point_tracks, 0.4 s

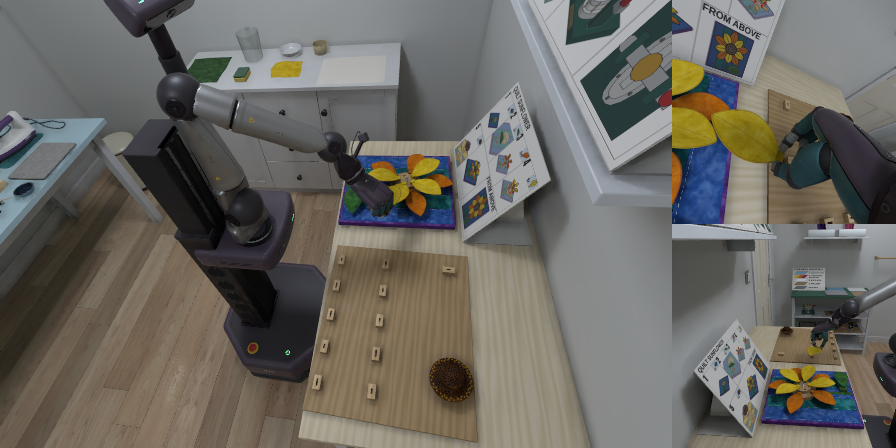R 125 -35 975, 17 61 78, 82 35 -45, 4, tips 15 33 124, 16 58 125, 7 45 63, -10 43 56, -22 42 51. Base. Camera 883, -11 -62 -78
0: (376.6, 180.3, 0.882)
1: (376.2, 209.1, 0.981)
2: (383.7, 211.9, 0.970)
3: (0.015, 0.033, 0.124)
4: (0.016, 0.058, 0.125)
5: (0.007, 0.045, 0.063)
6: (-0.010, 0.043, 0.056)
7: (-0.022, 0.042, 0.051)
base: (0.000, 0.000, 0.000)

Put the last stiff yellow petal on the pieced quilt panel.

0: (395.7, 147.1, 0.952)
1: (393.1, 176.7, 1.051)
2: (399.9, 176.6, 1.047)
3: (0.016, 0.046, 0.120)
4: (0.018, 0.047, 0.120)
7: (-0.021, 0.041, 0.052)
